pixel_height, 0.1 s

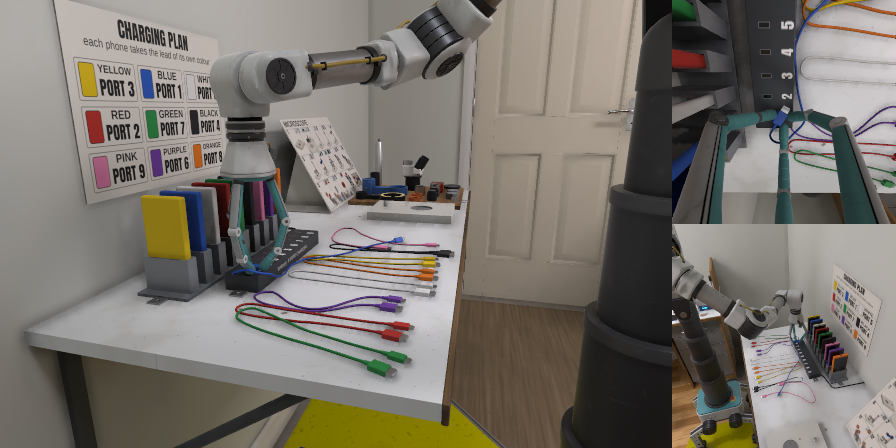R -139 244 685, 0 100 0, 68 0 -74, 16, tips 0 -19 199, 10 7 200, -10 6 199. Base. Camera 286, 0 25 97, 100 2 0

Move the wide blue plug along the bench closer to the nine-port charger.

R254264043500477500485t500505499i501499500m502495499 B500500500
